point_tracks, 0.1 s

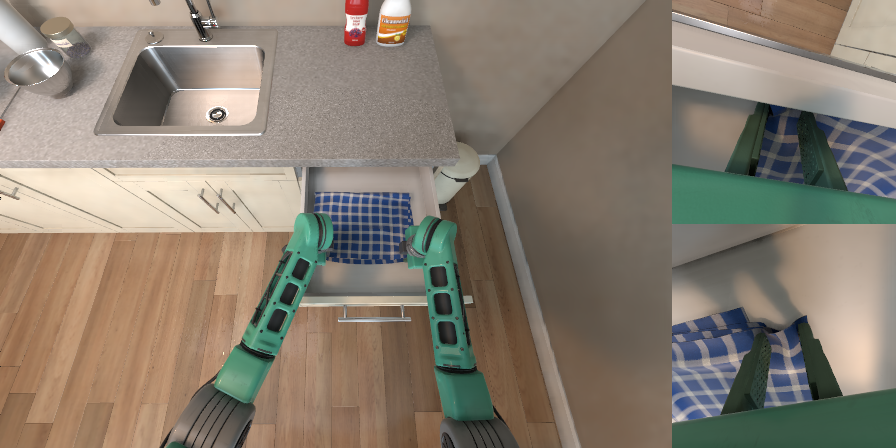R 222 95 778, 0 28 96, 1 96 -28, 31. L -52 88 781, 0 30 96, -1 -96 30, 31. Base. Head 0 69. Camera 772, 0 -36 -93
0: (417.2, 246.0, 0.663)
1: (404.5, 245.1, 0.785)
2: (405.9, 261.2, 0.771)
10: (315.9, 242.5, 0.667)
11: (318.8, 242.9, 0.789)
12: (318.6, 258.9, 0.774)
base: (0.000, 0.000, 0.000)
head: (-0.002, 1.201)

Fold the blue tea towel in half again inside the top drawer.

0: (417.0, 246.3, 0.665)
1: (404.3, 245.1, 0.787)
2: (405.6, 260.3, 0.775)
10: (316.0, 242.6, 0.669)
11: (318.9, 242.9, 0.791)
12: (318.6, 258.4, 0.776)
